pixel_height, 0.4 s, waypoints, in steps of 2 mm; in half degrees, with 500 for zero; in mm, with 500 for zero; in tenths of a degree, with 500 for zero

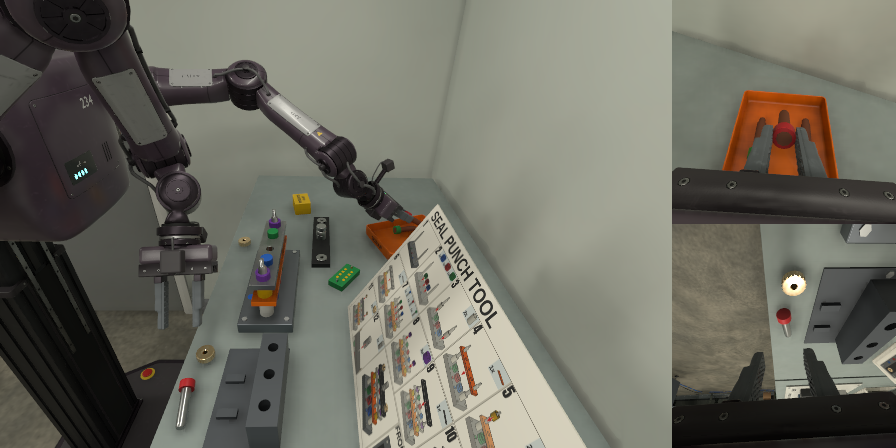R -240 432 382, 7 80 -60, 99 1 13, 42. L 205 463 794, 76 57 30, 36 0 -93, 24. Base. Camera 1401, 2 53 85, 100 -3 0

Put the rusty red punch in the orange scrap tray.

R187345454474499497500 L404215469500500500476 B500500500
